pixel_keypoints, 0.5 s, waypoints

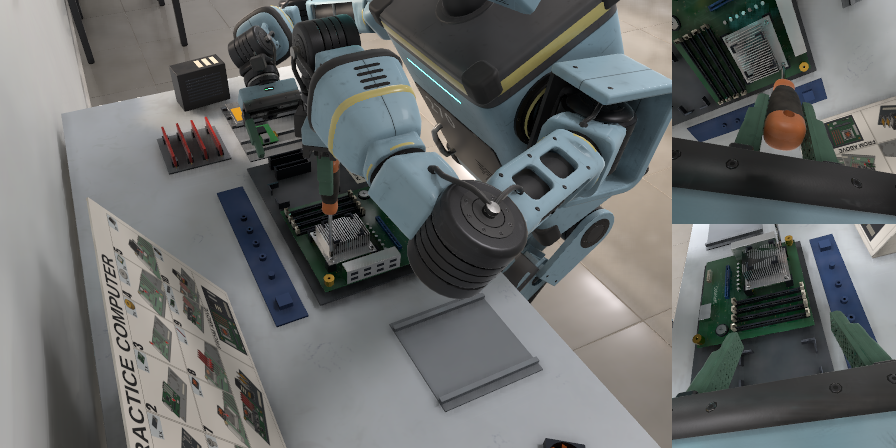R -96 -151 1075, 34 92 -19, -92 28 -29, 90. L -10 -68 851, 1 75 66, -20 65 -73, 31. Base. Camera 732, -2 -75 -66

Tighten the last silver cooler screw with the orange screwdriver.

R429299501476372501421392502 L491328501496438517489429486 B499500500
